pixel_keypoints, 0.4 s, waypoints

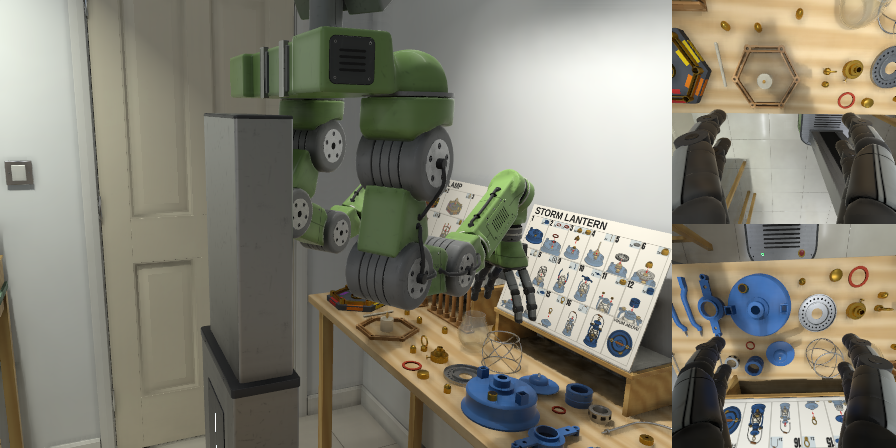R 366 178 1234, -1 98 20, -39 -19 90, 126, tips 18 -74 147, 18 74 147, -18 74 147, -18 -74 147. L 134 113 1539, -2 98 20, 39 19 -90, 126, tips 18 73 147, 18 -73 147, -18 -73 147, -18 73 147. Base. Camera 1431, 2 -98 -20

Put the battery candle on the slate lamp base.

R669540500688635500643604500 L551514521549586527545568514t500484500i500519500m500519500r500481500 B500500500
